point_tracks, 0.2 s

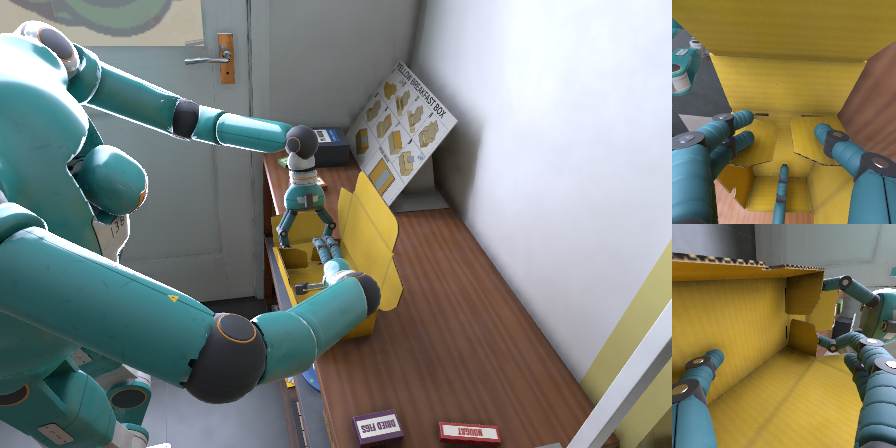R -18 103 1013, -23 -4 97, -14 -99 -8, 124, tips 0 -71 145, 12 71 147, -12 70 147. L -64 52 1121, 4 96 29, 95 -13 29, 61, tips 0 40 146, 12 -38 147, -12 -38 146. Base. Camera 1533, 8 -79 -61
0: (340.2, 283.1, 0.896)
1: (331.2, 308.0, 1.018)
2: (321.3, 238.9, 1.007)
3: (0.000, -0.071, 0.145)
4: (0.012, 0.071, 0.147)
5: (-0.012, 0.070, 0.147)
10: (303.5, 194.1, 1.086)
11: (323.7, 243.4, 1.133)
12: (289.1, 248.5, 1.109)
13: (0.000, 0.040, 0.146)
14: (0.012, -0.038, 0.147)
15: (-0.012, -0.038, 0.146)
base: (0.000, 0.000, 0.000)

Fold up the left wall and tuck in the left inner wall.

0: (338.8, 289.7, 0.901)
1: (329.4, 313.7, 1.024)
2: (320.0, 244.0, 1.012)
3: (0.000, -0.093, 0.135)
4: (0.012, 0.071, 0.146)
10: (308.2, 200.9, 1.069)
11: (328.5, 250.6, 1.116)
12: (293.7, 256.0, 1.092)
13: (0.000, 0.039, 0.146)
14: (0.012, -0.038, 0.146)
